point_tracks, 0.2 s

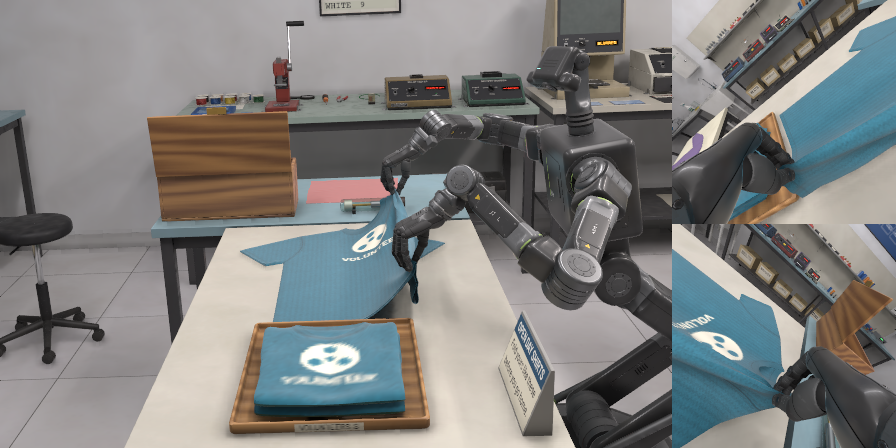R 170 -99 2462, -6 95 30, -100 -6 -1, 1, tips 16 36 125, 21 51 126, 5 52 126, -12 47 122, -27 49 109. L 162 87 1877, -6 95 30, 100 6 1, 0, tips 15 -38 125, 22 -51 126, 5 -50 126, -13 -47 122, -28 -49 109. Base. Camera 783, -4 -95 -30
0: (396.5, 149.0, 2.426)
1: (396.7, 189.5, 2.462)
2: (389.6, 189.0, 2.462)
3: (0.016, 0.036, 0.125)
4: (0.021, 0.051, 0.126)
5: (0.005, 0.052, 0.126)
6: (-0.012, 0.047, 0.122)
7: (-0.027, 0.049, 0.109)
10: (412.3, 210.5, 1.841)
11: (412.2, 262.3, 1.877)
12: (403.2, 261.8, 1.877)
13: (0.015, -0.038, 0.125)
14: (0.022, -0.051, 0.126)
15: (0.005, -0.050, 0.126)
16: (-0.013, -0.047, 0.122)
17: (-0.028, -0.049, 0.109)
base: (0.000, 0.000, 0.000)

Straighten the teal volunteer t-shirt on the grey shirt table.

0: (398.0, 143.7, 2.422)
1: (396.1, 184.3, 2.458)
2: (389.3, 183.6, 2.458)
3: (0.020, 0.073, 0.106)
4: (0.019, 0.030, 0.116)
5: (0.005, 0.041, 0.120)
10: (414.6, 203.7, 1.836)
11: (411.9, 255.8, 1.872)
12: (402.9, 254.9, 1.872)
13: (0.020, -0.076, 0.106)
14: (0.018, -0.028, 0.115)
15: (0.005, -0.040, 0.119)
16: (-0.012, -0.047, 0.121)
